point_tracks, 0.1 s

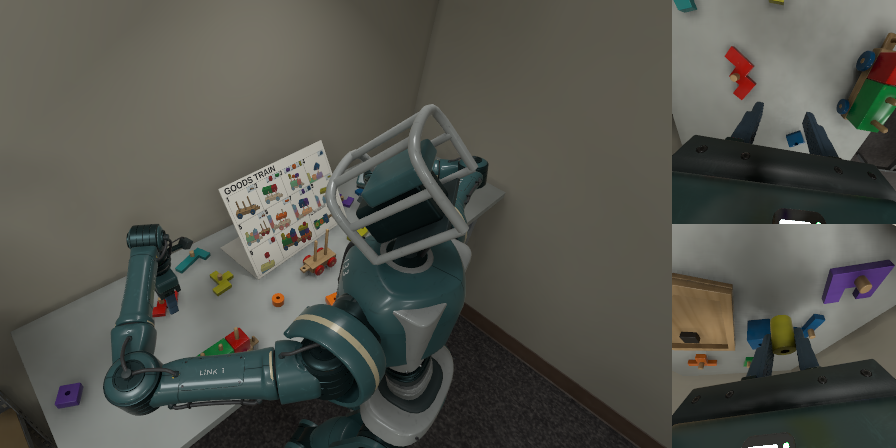R 139 -118 1455, 9 27 96, -96 -23 15, 28. L -415 187 960, -8 75 66, 67 53 -52, 56. Base. Camera 938, 8 -75 -66
0: (372.4, 179.2, 1.340)
1: (378.5, 192.9, 1.451)
2: (365.9, 190.0, 1.459)
10: (155.4, 266.3, 0.881)
11: (173.4, 309.1, 0.941)
12: (159.6, 289.7, 0.980)
base: (0.000, 0.000, 0.000)

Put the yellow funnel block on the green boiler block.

0: (369.3, 180.8, 1.310)
1: (372.4, 193.5, 1.425)
2: (361.7, 191.9, 1.427)
10: (155.3, 266.4, 0.881)
11: (173.3, 309.2, 0.940)
12: (159.5, 289.8, 0.980)
